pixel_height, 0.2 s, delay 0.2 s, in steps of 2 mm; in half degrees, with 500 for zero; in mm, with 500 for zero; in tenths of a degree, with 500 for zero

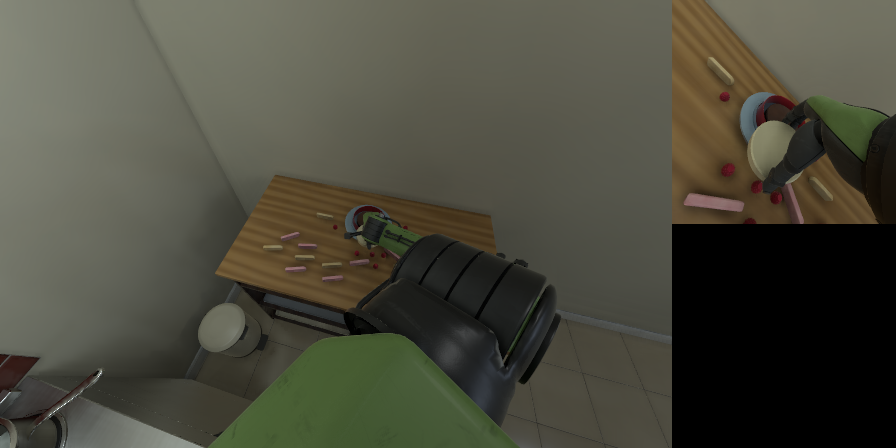R 125 713 461, 11 99 3, 6 -4 100, 93, tips 15 -8 124, 24 100 125, 6 100 126, -10 41 58. Base. Camera 1689, 0 82 58, 100 0 0

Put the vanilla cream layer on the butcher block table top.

R365258479494450502485t500515503i499492501m500492501r500501497 B500500500
